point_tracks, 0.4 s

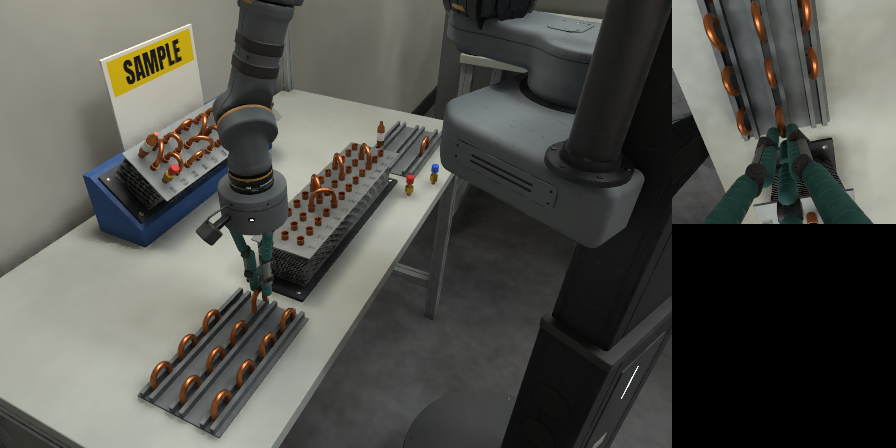R -122 99 893, 0 80 60, -100 3 -5, 12. Base. Camera 678, 0 -80 -60
0: (255.7, 224.9, 0.821)
1: (271.4, 282.1, 0.894)
2: (252.4, 282.8, 0.892)
base: (0.000, 0.000, 0.000)

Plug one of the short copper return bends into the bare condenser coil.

0: (267.0, 165.3, 0.810)
1: (278.8, 228.2, 0.882)
2: (266.6, 228.6, 0.881)
